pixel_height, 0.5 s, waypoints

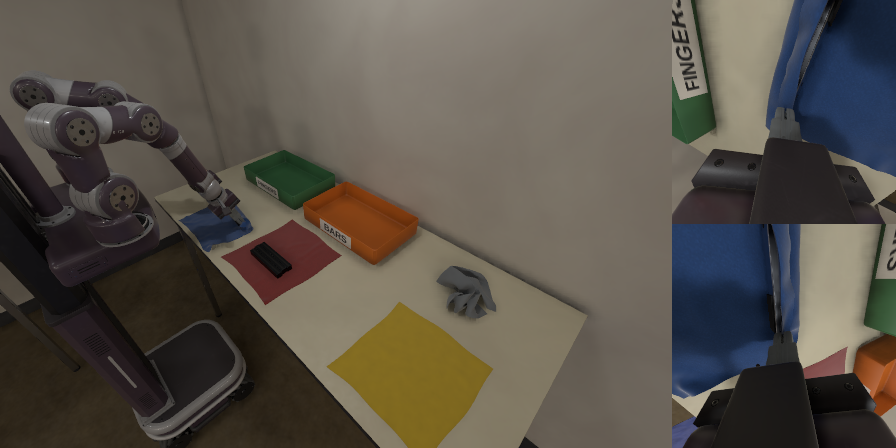R -385 720 949, 28 92 27, 67 -39 64, 1. L -489 719 1087, 29 92 27, -67 39 -63, 1. Base. Camera 760, -2 62 78, 100 3 0

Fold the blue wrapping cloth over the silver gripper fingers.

R236219040501500498510 L218199040502500498512 B500500500
